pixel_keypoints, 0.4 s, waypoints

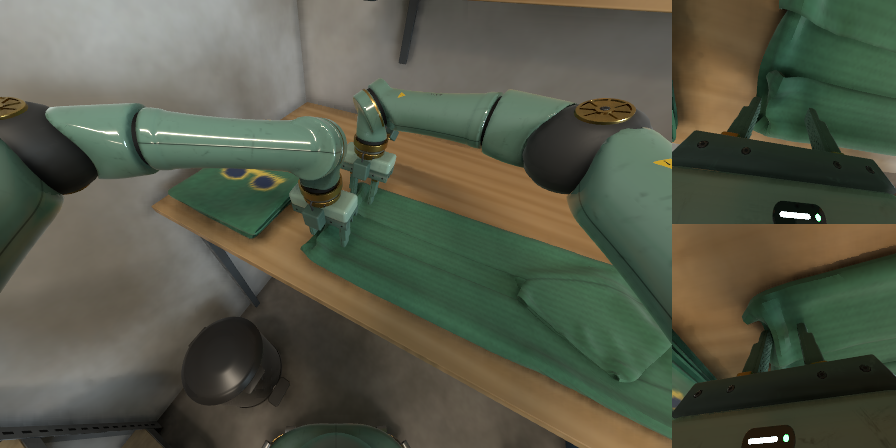R 65 -71 569, -4 69 73, 88 37 -30, 36. L -15 21 477, 7 60 80, 88 34 -32, 62. Base. Head 0 50. Camera 414, 0 -64 -77

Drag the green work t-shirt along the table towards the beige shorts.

R532393508515453505535464505 L487463528510530523477510522 B500500500
